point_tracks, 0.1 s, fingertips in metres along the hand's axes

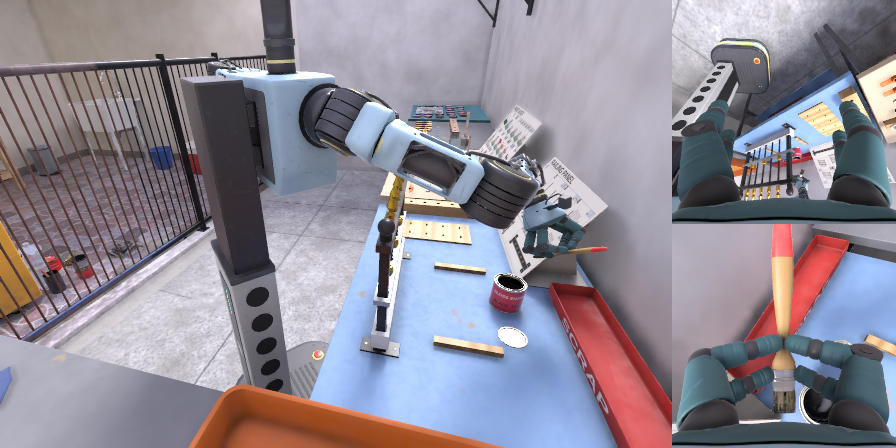R 513 75 728, 37 90 -20, -93 35 -16, 1, tips 19 -9 108, 19 8 108, -19 17 109, -19 -17 107. L -84 -337 1301, 23 96 15, 84 -27 46, 112, tips 18 66 131, 19 -66 131, -19 -66 131, -19 66 131. Base. Camera 618, -3 -88 -47
0: (537.1, 208.6, 0.753)
1: (567.7, 254.9, 0.730)
2: (560.1, 258.3, 0.727)
3 thumb: (0.019, -0.009, 0.108)
4 index: (0.019, 0.008, 0.108)
5 middle: (-0.019, 0.017, 0.109)
6 ring: (-0.019, -0.017, 0.107)
10: (306.7, 108.5, 1.284)
11: (328.0, 136.4, 1.332)
12: (299.2, 141.5, 1.271)
13 thumb: (0.018, 0.066, 0.131)
14 index: (0.019, -0.066, 0.131)
15 middle: (-0.019, -0.066, 0.131)
16 ring: (-0.019, 0.066, 0.131)
base: (0.000, 0.000, 0.000)

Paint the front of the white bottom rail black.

0: (547.7, 203.1, 0.739)
1: (569.4, 253.4, 0.724)
2: (560.0, 255.6, 0.727)
3 thumb: (0.019, 0.001, 0.099)
4 index: (0.019, -0.006, 0.092)
5 middle: (-0.019, -0.001, 0.096)
6 ring: (-0.019, 0.000, 0.093)
10: (306.6, 108.5, 1.284)
11: (327.9, 136.5, 1.332)
12: (299.1, 141.5, 1.271)
